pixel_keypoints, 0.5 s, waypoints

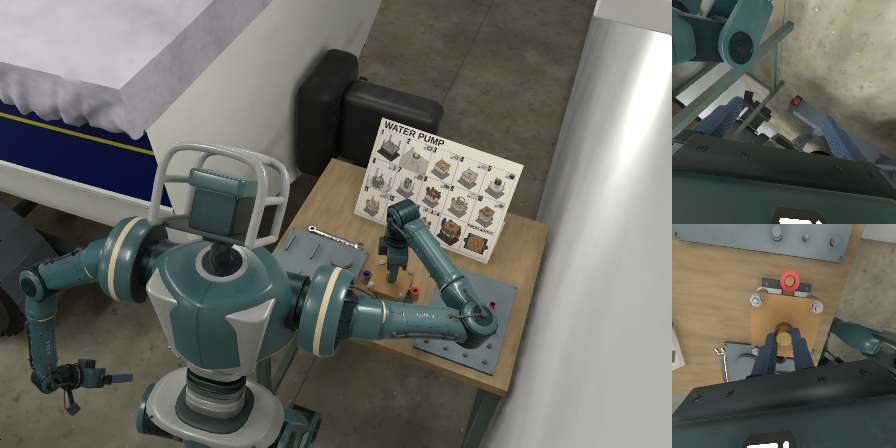R 144 121 1749, -6 69 72, -4 72 -69, 21. L -622 423 1933, 57 13 81, -82 -1 58, 110. Base. Camera 2283, 6 -69 -72

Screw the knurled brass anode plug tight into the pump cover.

R561522500556562498554577502 L242726500
